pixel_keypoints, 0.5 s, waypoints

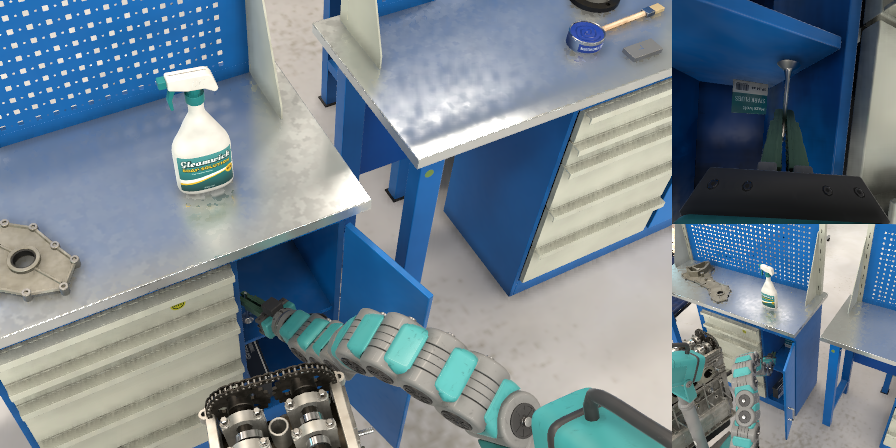R -203 163 1815, -67 -29 68, -70 54 -47, 4. Camera 2029, 3 -63 -78

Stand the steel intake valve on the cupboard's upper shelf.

R441640502410606501404614503
